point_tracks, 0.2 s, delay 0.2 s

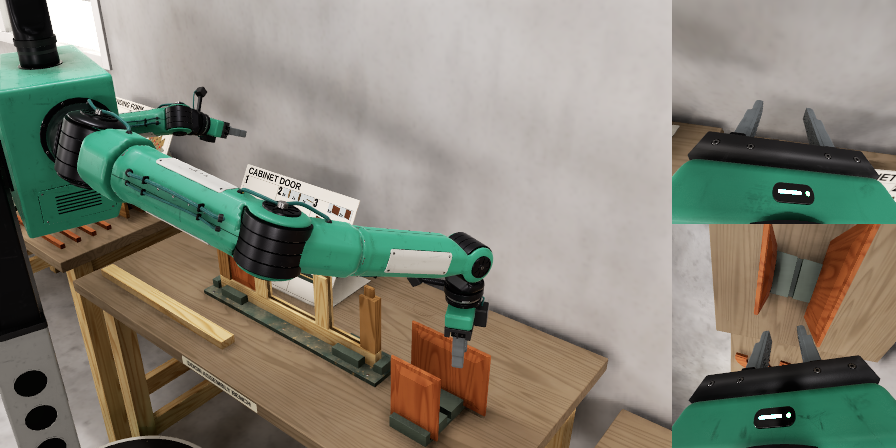R 232 242 1250, 3 89 46, 30 -45 84, 38. L -306 -280 2015, 62 5 78, 74 28 -61, 60. Base. Camera 1775, -3 -89 -46
0: (462.1, 298.7, 1.195)
1: (456.3, 361.8, 1.226)
2: (461.0, 342.8, 1.275)
10: (202.8, 123.8, 1.921)
11: (242.4, 132.9, 1.991)
12: (225.0, 127.7, 2.039)
base: (0.000, 0.000, 0.000)

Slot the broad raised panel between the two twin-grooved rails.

0: (463.2, 294.5, 1.206)
1: (456.3, 357.0, 1.237)
2: (463.0, 338.8, 1.285)
10: (202.8, 123.8, 1.921)
11: (242.5, 132.8, 1.991)
12: (225.1, 127.7, 2.039)
